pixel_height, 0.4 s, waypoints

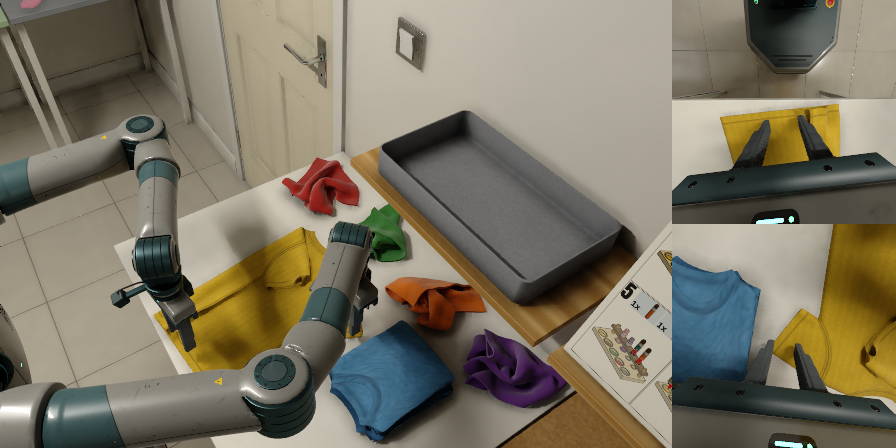R 28 1075 726, 0 100 0, -59 0 81, 38. L -324 1069 687, -1 100 1, -65 -2 76, 51. Base. Camera 1115, 0 73 69, 100 0 0

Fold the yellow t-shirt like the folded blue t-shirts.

R350321035500495500500 L204363046499502500481 B500500500
